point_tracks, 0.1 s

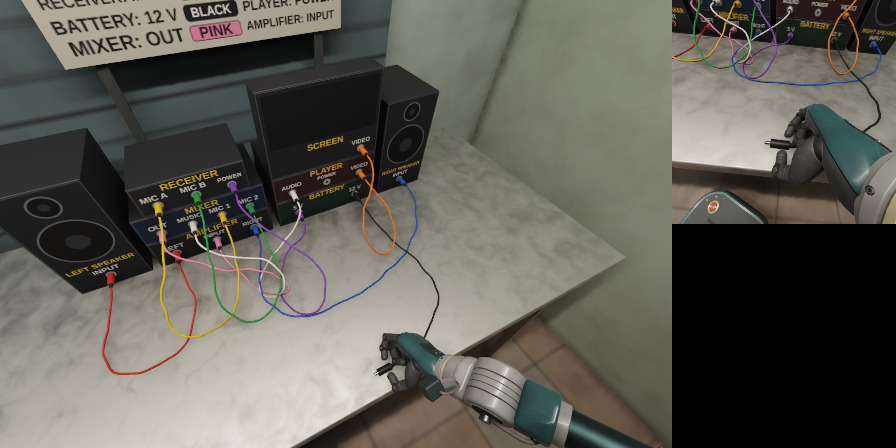R 101 295 617, -51 66 56, -22 -73 65, 12, tips 17 28 106, 17 67 108, 6 44 74, -10 40 66, -21 39 59. Base. Camera 653, 0 -67 -74
0: (423.9, 342.1, 0.549)
1: (387.0, 376.1, 0.606)
2: (381.8, 359.6, 0.627)
3: (0.017, 0.028, 0.106)
4: (0.017, 0.067, 0.108)
5: (0.006, 0.044, 0.074)
6: (-0.010, 0.040, 0.066)
7: (-0.021, 0.039, 0.059)
base: (0.000, 0.000, 0.000)

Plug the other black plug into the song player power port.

0: (423.6, 342.7, 0.551)
1: (386.3, 376.3, 0.607)
2: (381.5, 361.0, 0.627)
3: (0.017, 0.030, 0.106)
4: (0.017, 0.064, 0.108)
